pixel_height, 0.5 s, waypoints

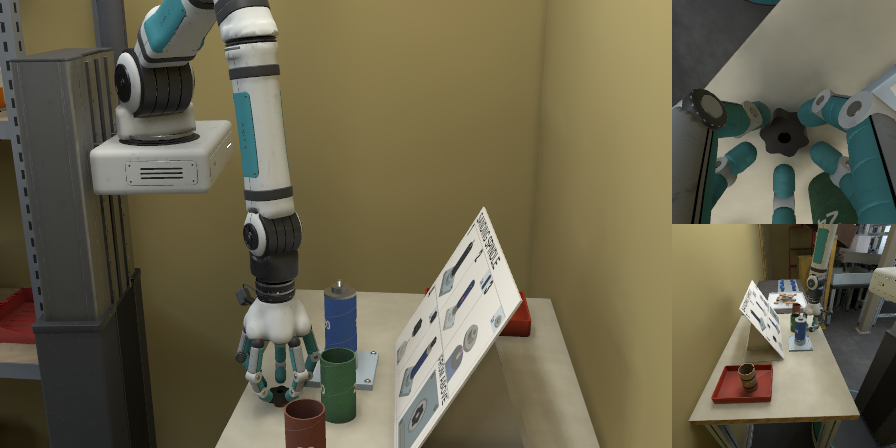R -99 583 1069, 0 100 0, 96 0 -29, 44, tips 0 -29 146, 29 -9 147, 17 24 147, -18 25 146, -29 -9 147. Camera 619, 0 29 96, 100 2 0

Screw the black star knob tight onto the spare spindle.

R279392019500500500473t500515496i481506493m488484493r512485493l519507493
